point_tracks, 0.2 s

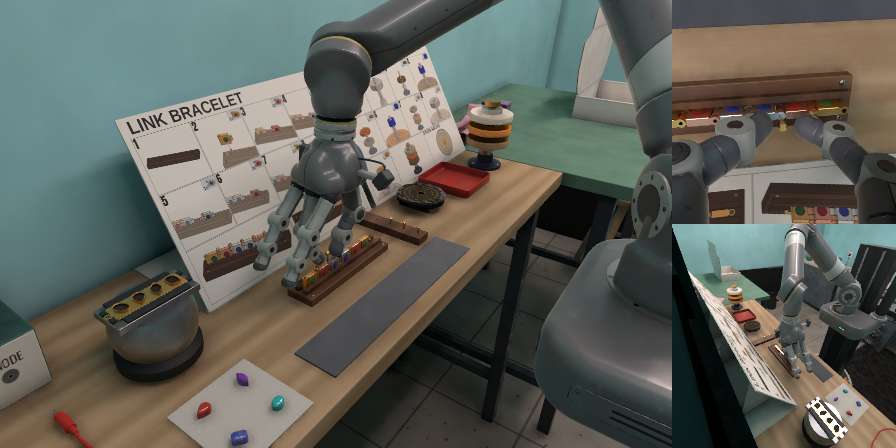R -14 37 791, -7 91 41, -68 26 -69, 16, tips 0 -21 176, 30 107 171, 0 18 178, -30 107 170. Camera 473, 0 -88 -48
0: (331.1, 173.7, 0.741)
1: (334.2, 243.3, 0.803)
2: (318.1, 250.2, 0.778)
3: (0.000, -0.021, 0.176)
4: (0.030, 0.107, 0.171)
5: (0.000, 0.018, 0.178)
6: (-0.030, 0.107, 0.170)

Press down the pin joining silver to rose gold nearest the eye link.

0: (331.1, 173.7, 0.741)
1: (334.6, 243.1, 0.804)
2: (317.7, 250.3, 0.778)
3: (0.000, -0.022, 0.176)
4: (0.030, 0.122, 0.159)
5: (0.000, 0.020, 0.178)
6: (-0.030, 0.121, 0.160)
